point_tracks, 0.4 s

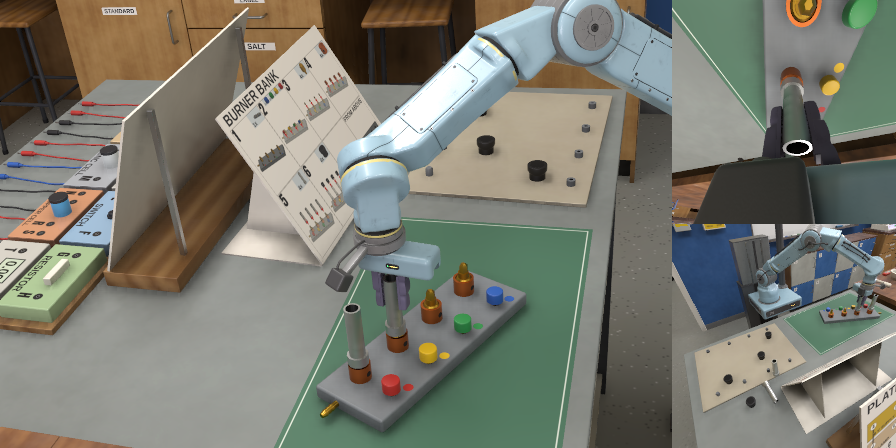R 68 100 1271, 11 85 52, 90 14 -41, 21. Base. Camera 860, -11 -85 -52
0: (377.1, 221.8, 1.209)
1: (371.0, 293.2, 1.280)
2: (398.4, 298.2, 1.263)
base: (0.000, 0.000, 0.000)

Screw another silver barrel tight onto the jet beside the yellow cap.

0: (379.4, 220.3, 1.212)
1: (378.0, 290.3, 1.284)
2: (395.7, 298.2, 1.264)
